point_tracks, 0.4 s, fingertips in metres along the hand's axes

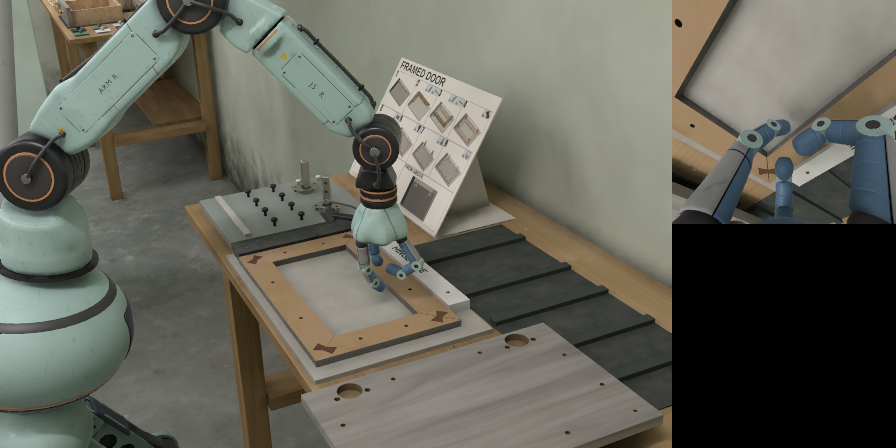R 75 100 1386, 4 91 42, 79 -29 54, 9, tips 0 0 147, 16 9 108, -16 9 108. Base. Camera 699, -5 -91 -41
0: (378.1, 217.5, 1.335)
1: (372.7, 285.0, 1.378)
2: (385.8, 279.4, 1.394)
3 thumb: (0.000, 0.000, 0.147)
4 index: (0.016, 0.009, 0.108)
5 middle: (-0.016, 0.009, 0.108)
base: (0.000, 0.000, 0.000)

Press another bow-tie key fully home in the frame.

0: (411.8, 226.7, 1.299)
1: (405.4, 295.9, 1.341)
2: (418.8, 289.9, 1.357)
3 thumb: (0.000, -0.001, 0.147)
5 middle: (-0.016, 0.010, 0.108)
